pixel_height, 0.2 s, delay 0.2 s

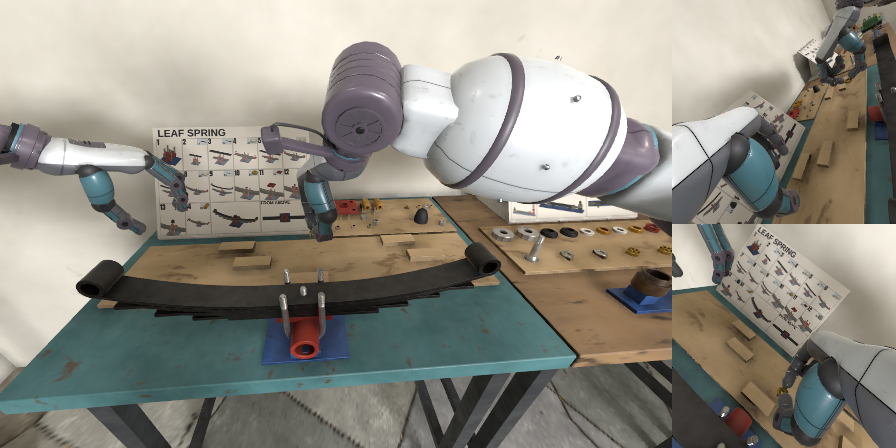R -34 255 393, -3 100 -5, -32 4 95, 2, tips 24 41 134, 27 73 135, 9 55 82. L -335 234 429, 19 97 18, -69 26 -68, 57, tips 21 -19 153, 30 -97 155, 6 -96 155. Base. Head -4 31. Camera 403, 0 52 86, 100 0 0

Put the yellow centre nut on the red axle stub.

R308255147499500500499t500503499i501496498m500500501 L157212169500500500499t500500500i500500500m500500500 B500500500
